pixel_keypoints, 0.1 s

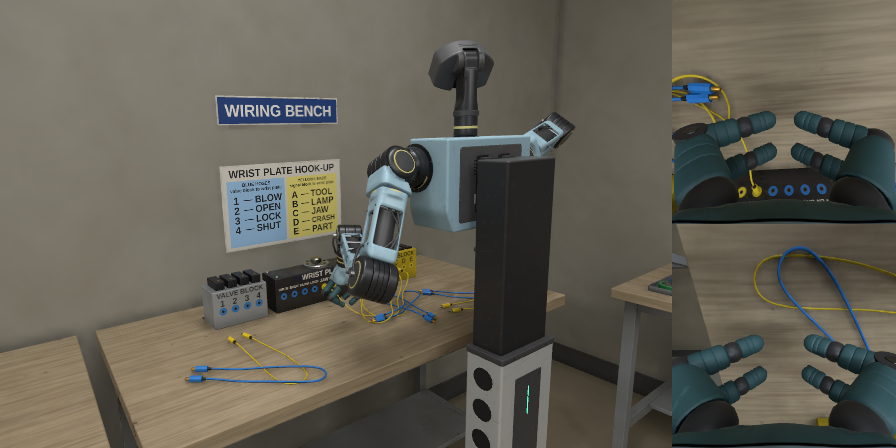R 568 132 1648, 7 99 12, -83 13 -55, 34, tips 19 -25 110, 19 25 109, -19 26 110, -19 -25 109. L 23 243 1357, -6 95 32, -87 11 -48, 15, tips 19 16 109, 19 -15 108, -19 -15 108, -19 15 108. Base. Camera 574, -3 -98 -19

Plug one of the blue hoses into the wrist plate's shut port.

R654504500659551498651555502t500499500i500500500m500500500r500499500 L527566537516618544529613546t500501501i500498501m500498501r500502501 B500500500
